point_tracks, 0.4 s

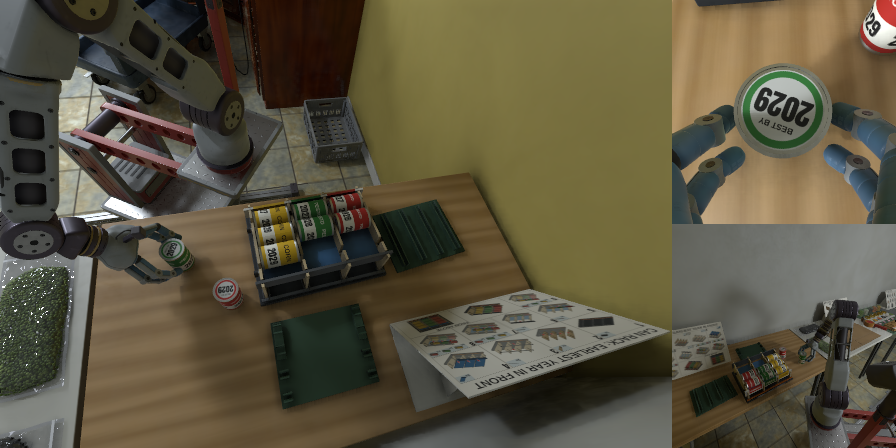R -393 78 717, 47 27 84, 23 88 -41, 67, tips 18 -42 147, 18 41 147, -18 40 147, -18 -41 146. Base. Camera 1561, 12 -46 -88
0: (115.0, 245.2, 0.616)
1: (169.7, 239.1, 0.734)
2: (169.9, 273.0, 0.699)
3: (0.018, -0.042, 0.147)
4: (0.018, 0.041, 0.147)
5: (-0.018, 0.040, 0.147)
6: (-0.018, -0.041, 0.146)
base: (0.000, 0.000, 0.000)

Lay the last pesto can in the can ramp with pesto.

0: (110.9, 253.0, 0.640)
1: (172.1, 240.2, 0.740)
2: (172.4, 273.6, 0.704)
3: (0.018, -0.041, 0.147)
